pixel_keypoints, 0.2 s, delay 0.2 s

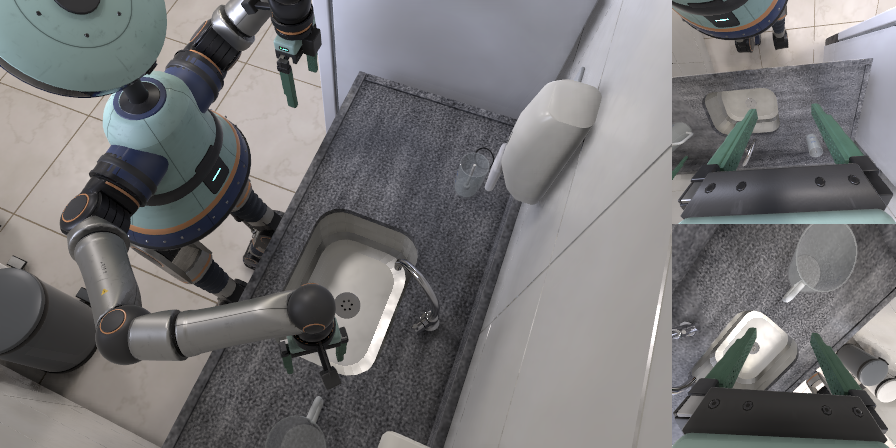R -38 245 888, -2 56 83, -97 20 -15, 80. L -63 -267 941, 4 42 91, 40 -84 37, 80. Camera 1282, -4 -42 -91

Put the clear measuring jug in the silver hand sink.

R478684501506730485451718509 L459217500
